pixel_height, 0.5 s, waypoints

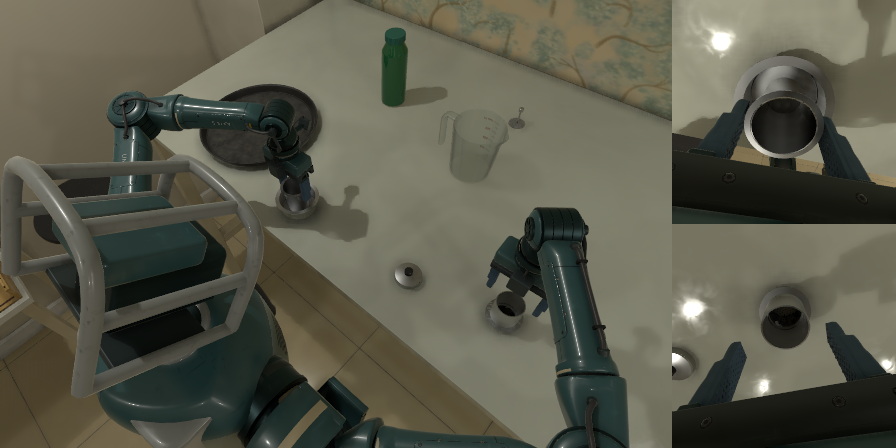R 267 713 337, 0 100 0, 74 0 -67, 80. L -161 741 647, 0 100 0, 74 0 -67, 67. Base. Camera 812, -7 81 58, 100 8 0

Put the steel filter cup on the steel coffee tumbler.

R514294099 L294187070500500500517
